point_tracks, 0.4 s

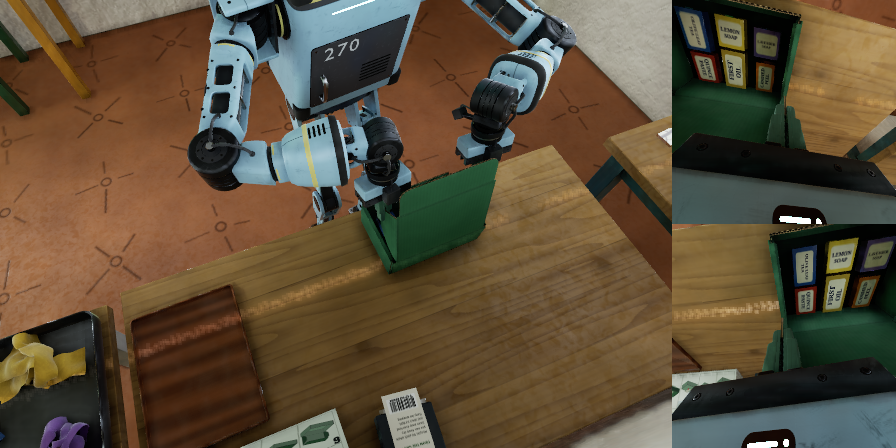R 108 -23 931, 10 63 77, 89 -41 21, 2. L 335 -113 972, 11 63 77, 94 -31 12, 2. Base. Camera 999, -3 -48 -88
0: (381.6, 174.6, 0.839)
1: (378.3, 214.8, 0.929)
2: (386.7, 210.9, 0.933)
10: (485.2, 134.7, 0.879)
11: (480.7, 173.7, 0.973)
12: (472.3, 176.4, 0.970)
base: (0.000, 0.000, 0.000)

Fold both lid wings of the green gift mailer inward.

0: (371.4, 162.5, 0.905)
1: (375.4, 209.0, 0.970)
2: (383.2, 206.3, 0.973)
10: (462.2, 128.1, 0.942)
11: (467.6, 172.1, 1.011)
12: (460.9, 175.1, 1.007)
